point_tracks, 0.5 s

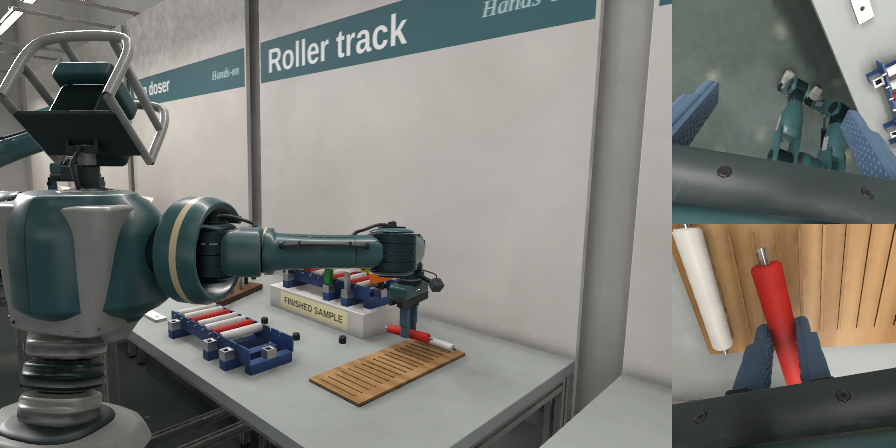R 176 260 1181, 0 99 14, -62 11 -78, 21. L -680 -40 1282, 0 99 13, 100 0 0, 110. Base. Camera 468, 1 -99 -13
0: (408.3, 281.8, 1.165)
1: (411.5, 327.6, 1.197)
2: (403.0, 332.3, 1.165)
10: (74.1, 162.1, 1.267)
11: (101.8, 207.9, 1.282)
12: (52.6, 207.9, 1.282)
base: (0.000, 0.000, 0.000)

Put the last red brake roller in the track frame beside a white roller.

0: (366.7, 275.7, 1.156)
1: (366.6, 323.0, 1.182)
2: (364.7, 325.6, 1.162)
